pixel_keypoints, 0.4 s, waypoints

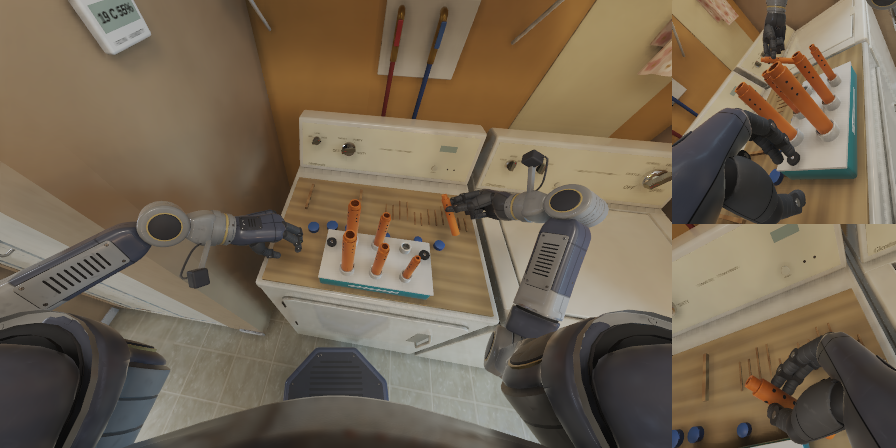R 313 -46 609, -80 20 57, 47 -39 79, 13, tips 15 33 124, 23 61 125, 7 62 124, -10 41 57, -22 41 52. L -117 60 523, 26 48 84, -90 42 4, 35, tips 15 -22 125, 24 -72 126, 7 -72 126, -10 -40 66, -21 -39 60. Base. Head 0 55. Camera 1564, 0 -57 -82

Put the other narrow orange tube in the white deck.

R644475552597493475594486457t502521492i498489496m499490496r499501499l500501499 L421501500438545501461528500t499501500i500499500m500500500r500500500l500499499 B500500500 E499500
